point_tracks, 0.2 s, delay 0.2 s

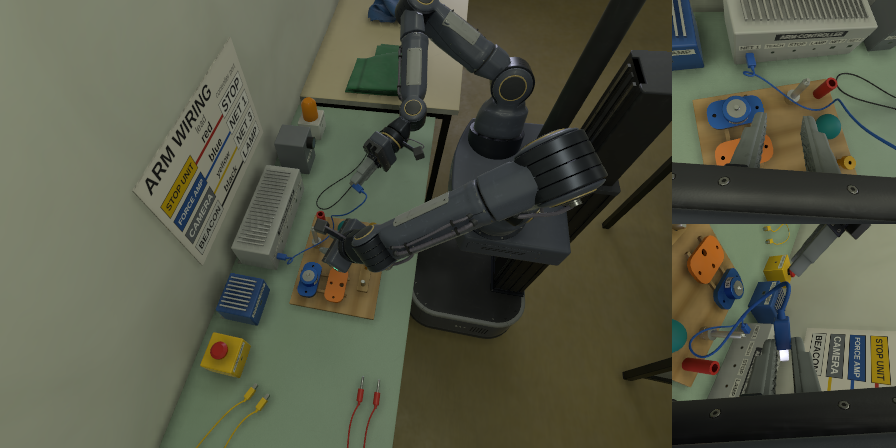R 54 -111 935, -64 77 -1, -33 -29 -90, 13. L -16 47 876, -40 1 92, 50 -84 22, 32. Base. Camera 982, -8 -52 -85
0: (386.1, 144.2, 0.936)
1: (357.8, 182.4, 0.950)
2: (354.3, 177.4, 0.920)
10: (350.0, 244.7, 0.766)
11: (333.7, 233.4, 0.882)
12: (322.8, 251.6, 0.871)
base: (0.000, 0.000, 0.000)

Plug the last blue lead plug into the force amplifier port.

0: (379.8, 173.6, 0.889)
1: (349.1, 212.3, 0.898)
2: (346.7, 209.7, 0.880)
10: (377.9, 251.6, 0.692)
11: (364.0, 227.4, 0.805)
12: (349.0, 245.3, 0.804)
